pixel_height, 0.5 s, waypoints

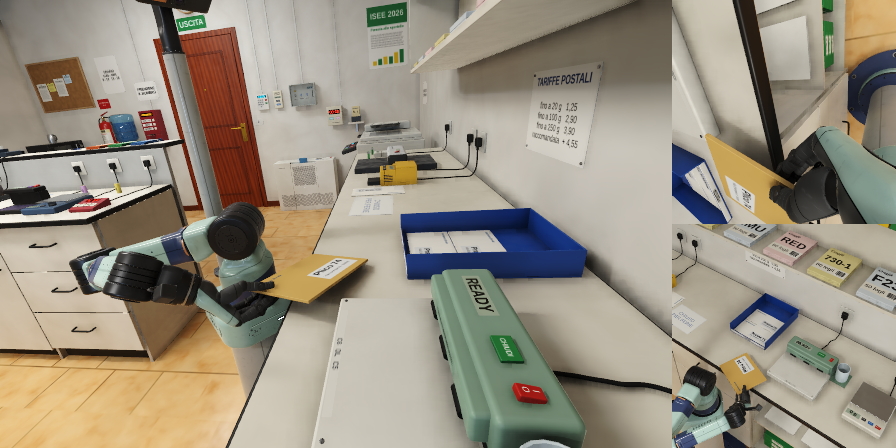R -169 341 538, 84 -3 54, 18 96 -22, 0, tips 16 37 124, 21 53 126, 5 51 125, -12 50 120, -26 49 109. Camera 372, -4 36 93, 100 10 0

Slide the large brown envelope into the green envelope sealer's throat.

R261289048489518480500t504536480i498478490m500493497r500500500l499500500
